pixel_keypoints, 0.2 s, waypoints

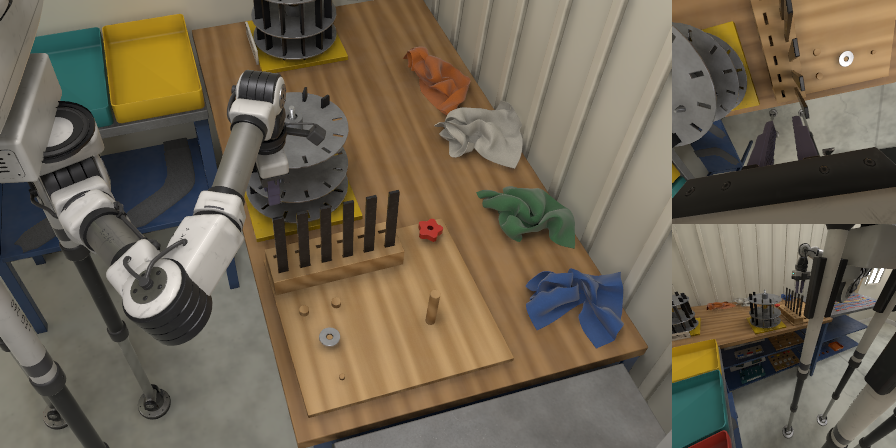R -114 -58 1245, 0 64 77, 29 74 -61, 24. Base. Camera 1987, 0 -64 -77

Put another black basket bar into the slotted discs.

R435405493437463493443490493 B500500500
